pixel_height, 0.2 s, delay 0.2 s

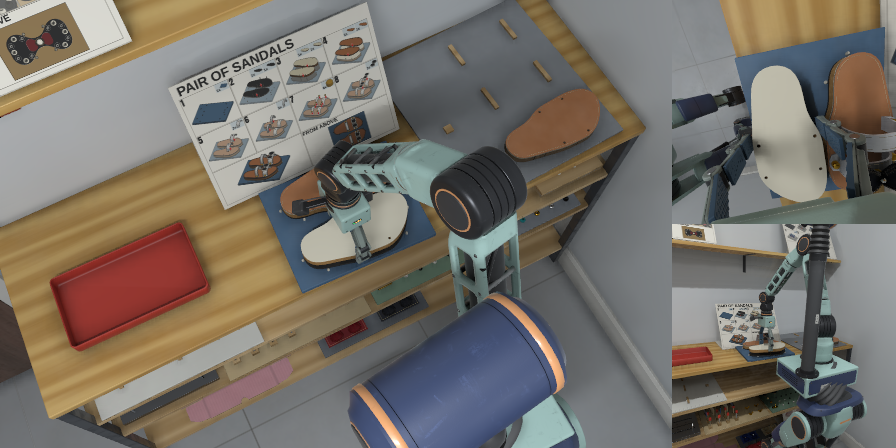R -45 1367 569, 1 100 0, -48 1 88, 104. Base. Camera 1428, -5 92 40, 100 5 0

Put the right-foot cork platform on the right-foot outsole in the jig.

R347234051500500500488 B500500500
